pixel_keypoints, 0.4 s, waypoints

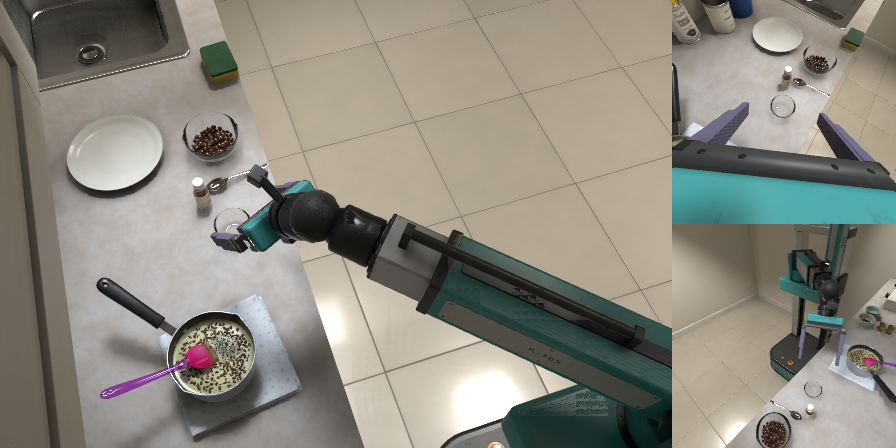R -154 -15 1205, -47 -2 88, 71 -60 36, 128. Camera 1167, -1 -51 -86

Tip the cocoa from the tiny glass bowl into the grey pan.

done
